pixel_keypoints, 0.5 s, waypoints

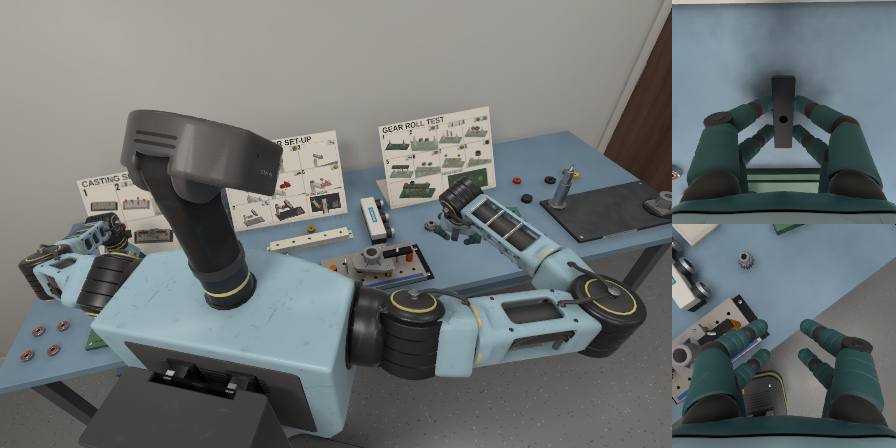R 315 21 938, 28 33 90, 90 23 -36, 32, tips 19 -24 131, 19 24 131, -19 24 131, -19 -24 131. L -642 165 1185, 8 73 68, 98 -18 8, 17, tips 18 16 131, 19 -17 131, -19 -17 131, -19 16 131. Base. Camera 1740, -9 -74 -67

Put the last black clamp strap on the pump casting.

R622486500609507501633516498i500500500m500501500r500500500 L293519463315558465307560466t500490496i500517493m500515494r500486494 B500499500
